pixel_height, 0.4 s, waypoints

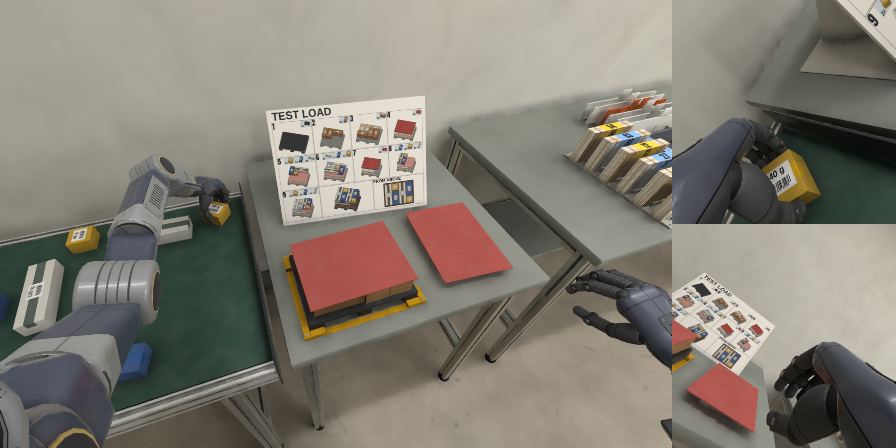R 407 471 269, -22 71 67, -22 -71 67, 23, tips 15 28 125, 21 65 126, 4 65 125, -12 66 121, -28 67 110. L -328 613 630, 0 100 0, -31 0 -95, 49, tips 15 -14 125, 21 -78 125, 4 -78 125, -13 -78 121, -28 -74 109. Base. Camera 643, 0 73 69, 100 0 0

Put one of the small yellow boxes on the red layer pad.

R579299172500500500499t500500500i500500500m500499500r500500500l500499500 L214202058500500500485t499491499i500506500m500503500r500501499l500500500 B500500500
